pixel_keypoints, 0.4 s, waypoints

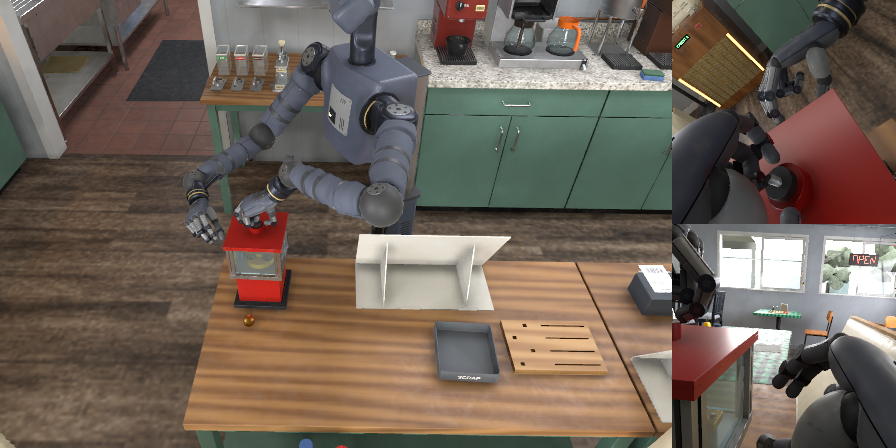R -347 38 1512, 54 84 -1, -22 13 -97, 41, tips 15 19 124, 24 75 125, 6 75 125, -10 40 66, -21 39 60. L -223 5 1453, -5 76 65, 100 4 3, 26, tips 16 -18 106, 16 -75 108, 6 -43 72, -10 -41 63, -21 -39 58. Base. Camera 2000, 1 -76 -65

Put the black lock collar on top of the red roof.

R359467500386516503376520497t500500500i500501500m500501500r500500500l500500500 L418450501429501501410500500t500500500i500500500m500499506r500500503l500500501 B500500500
